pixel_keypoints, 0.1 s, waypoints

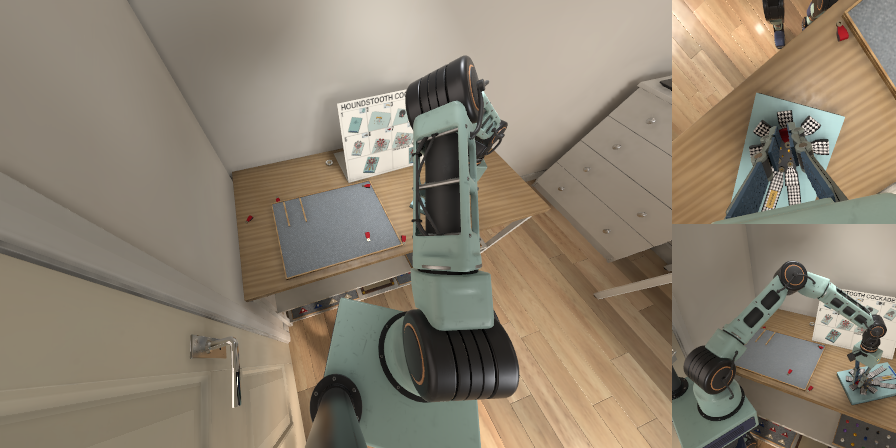R 403 -87 824, 0 59 81, -100 -8 6, 15. Base. Camera 730, 0 -52 -86

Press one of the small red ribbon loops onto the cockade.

R622426499611464500605463499 B500499500
